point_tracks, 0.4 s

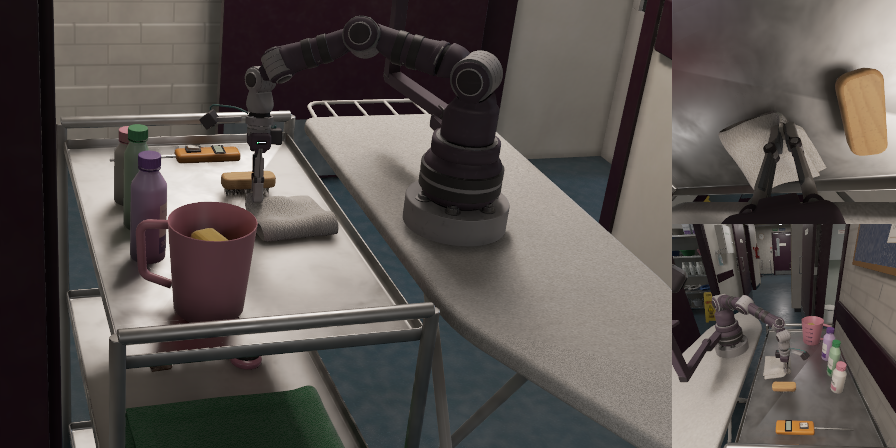R -132 -55 1881, -5 96 26, -22 -27 94, 4. Camera 1677, 9 -89 -44
0: (258.4, 119.8, 1.849)
1: (257.3, 192.1, 1.870)
2: (255.1, 188.7, 1.892)

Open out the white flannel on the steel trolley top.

0: (267.4, 122.0, 1.768)
1: (261.5, 187.0, 1.833)
2: (259.7, 179.8, 1.848)
